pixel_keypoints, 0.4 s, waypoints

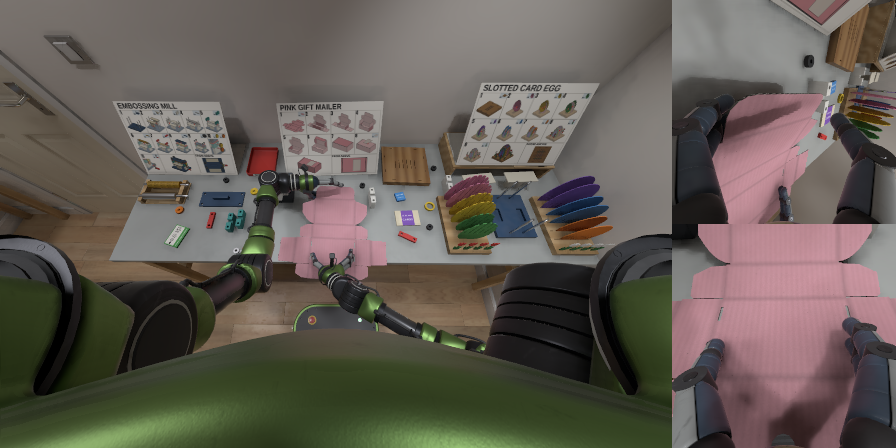R -13 119 864, 2 -44 90, 100 -4 -4, 126, tips 0 -77 144, 12 70 147, -12 76 145. L -28 -134 912, 70 13 71, 71 -29 -64, 107, tips 0 62 145, 12 -61 146, -12 -63 146. Base. Head 0 64. Camera 847, 0 -43 -90

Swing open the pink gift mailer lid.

R494569513479541512513539510t500510504i500500500m500489504 L469435499502438504483455495t500499500i500500500m500503501 B500500500 E500500
